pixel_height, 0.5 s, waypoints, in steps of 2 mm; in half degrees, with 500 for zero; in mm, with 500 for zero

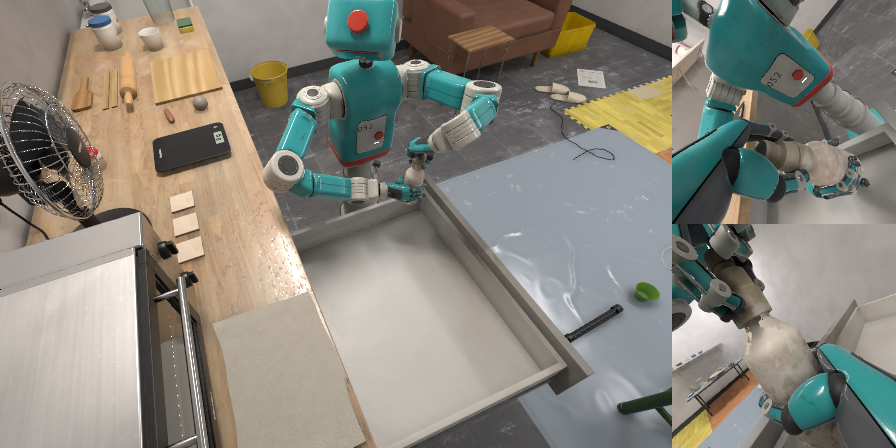R 180 658 677, 80 5 60, 60 -6 -80, 19, tips 10 13 80, 11 46 81, 3 39 82, -8 41 79, -18 58 72. L 166 583 662, -7 100 2, 69 6 -72, 23, tips 10 -14 82, 16 -48 83, 4 -47 83, -7 -27 43, -14 -26 38. Camera 1588, -4 77 63, 100 6 0

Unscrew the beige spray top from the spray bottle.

R418179465500500500485t502537484i502479493m501493497r500493498l500499500 L418161502508397497484t503483495i499511497m500509497r500500496l501500497
